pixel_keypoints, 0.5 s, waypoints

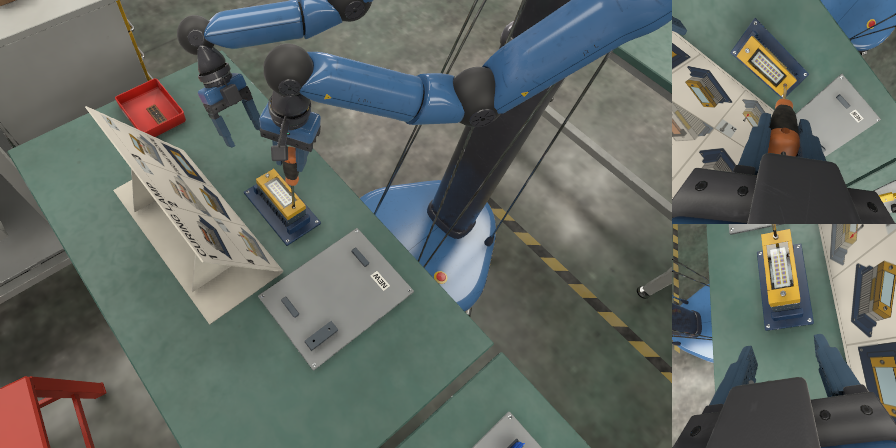R -209 -206 1095, 33 79 53, -76 55 -35, 68. L -85 -123 920, -6 48 87, 95 31 -10, 31. Base. Camera 1824, 5 -48 -88

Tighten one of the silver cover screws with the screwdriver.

R384289500423350500391377500 L455340496460405499451399496 B500500500
